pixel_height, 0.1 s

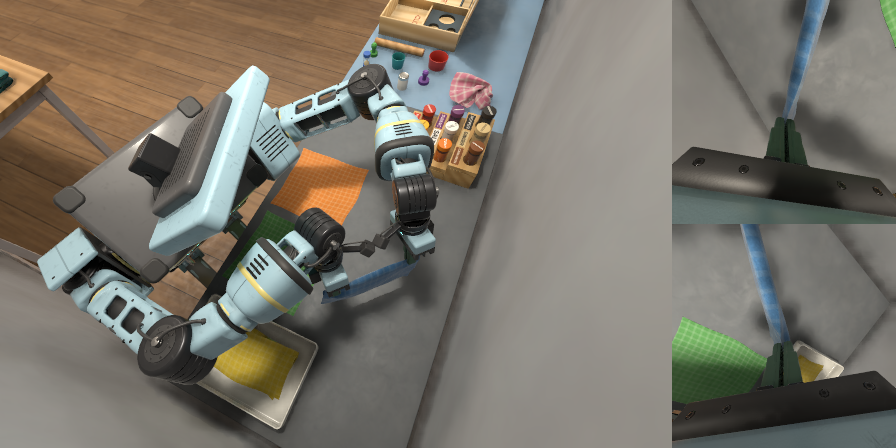R -33 732 199, 9 97 -24, 37 -25 -90, 2. L 145 732 273, 10 96 -24, -37 26 89, 2. Base. Camera 927, -4 89 45, 100 4 0

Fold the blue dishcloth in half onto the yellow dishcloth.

R333288195500500500498 L409256196500500500498 B488506463
